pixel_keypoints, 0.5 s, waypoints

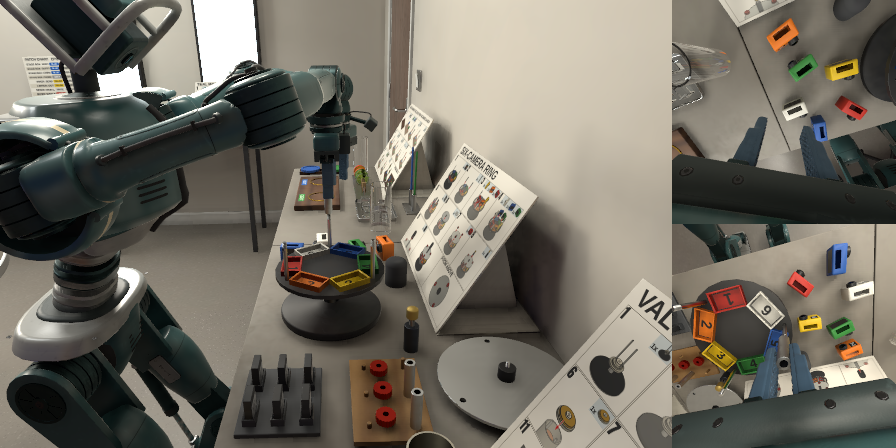R -16 -67 913, 2 93 37, -1 -37 93, 15. L 4 -114 1106, 2 93 38, -54 33 -78, 42. Base. Camera 505, -2 -93 -37

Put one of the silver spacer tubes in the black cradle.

R490370505492461509492454501 L500355500 B500500500
